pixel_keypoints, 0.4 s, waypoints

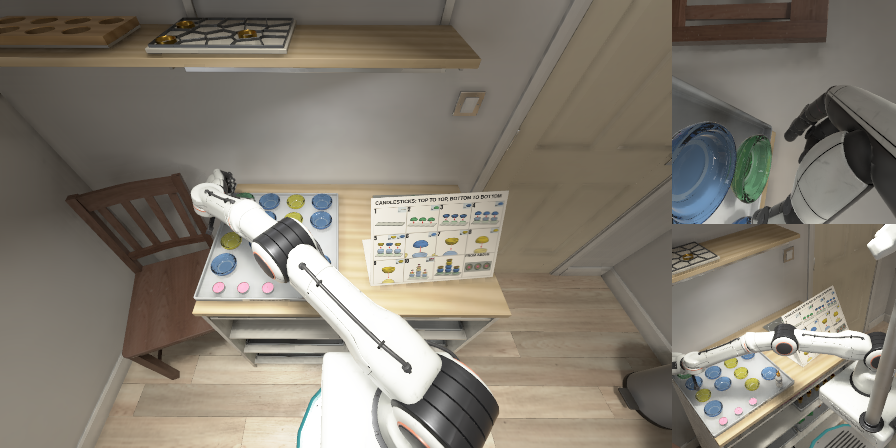R -387 -118 1080, 41 -3 91, -82 -44 36, 69, tips 21 5 177, 21 128 178, 9 62 105, -14 57 94, -30 55 85. Base. Head 0 50. Camera 828, 0 -64 -77

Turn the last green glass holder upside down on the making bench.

R382463522413471520398458519t500499499i500501500m500500500r500500500l500500500 B500500500
